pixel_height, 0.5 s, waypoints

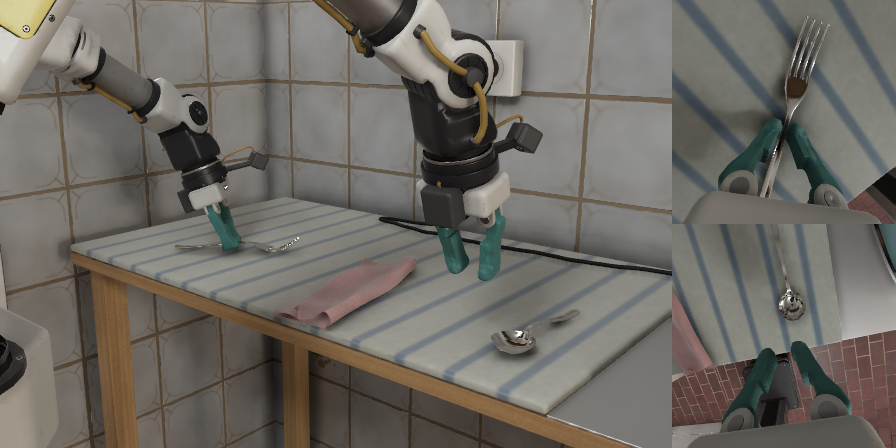R 130 212 697, 19 95 23, 76 1 -65, 17. L -163 301 1110, 34 94 -3, -9 0 -100, 6. Camera 320, 0 24 97, 100 1 0

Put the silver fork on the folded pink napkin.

R471260108 L228222045500500500494
